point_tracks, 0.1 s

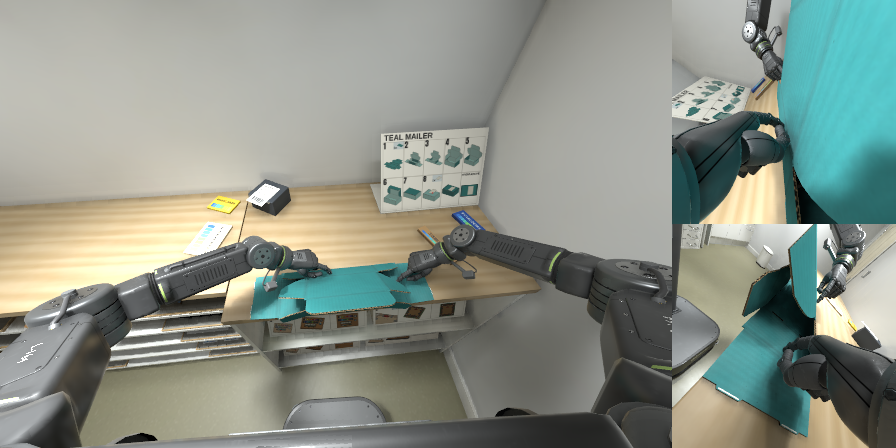R 248 170 712, -3 67 74, -100 -1 -3, 0, tips 28 65 79, 24 92 102, 4 33 54, -9 32 49, -18 31 46. L -72 156 679, 14 63 77, -94 32 -9, 0, tips 28 -65 79, 24 -93 101, 5 -34 54, -8 -31 49, -18 -32 45. Base. Head -3 48. Camera 1511, 0 -67 -74
0: (425.3, 255.3, 0.623)
1: (416.0, 276.6, 0.712)
2: (409.8, 276.6, 0.712)
3: (0.028, 0.065, 0.079)
4: (0.024, 0.092, 0.102)
5: (0.004, 0.033, 0.054)
6: (-0.009, 0.032, 0.049)
7: (-0.018, 0.031, 0.046)
10: (301.3, 253.7, 0.587)
11: (308.1, 275.5, 0.678)
12: (314.4, 273.3, 0.680)
13: (0.028, -0.065, 0.079)
14: (0.024, -0.093, 0.101)
15: (0.005, -0.034, 0.054)
16: (-0.008, -0.031, 0.049)
17: (-0.018, -0.032, 0.045)
base: (0.000, 0.000, 0.000)
head: (-0.052, 0.837)

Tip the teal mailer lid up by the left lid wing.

0: (423.9, 257.1, 0.628)
1: (416.0, 277.8, 0.718)
2: (409.8, 277.9, 0.718)
3: (0.028, 0.066, 0.079)
4: (0.022, 0.080, 0.106)
10: (302.2, 255.7, 0.591)
11: (308.5, 277.2, 0.681)
12: (314.8, 275.0, 0.683)
14: (0.026, -0.090, 0.103)
16: (-0.009, -0.031, 0.050)
head: (-0.055, 0.837)
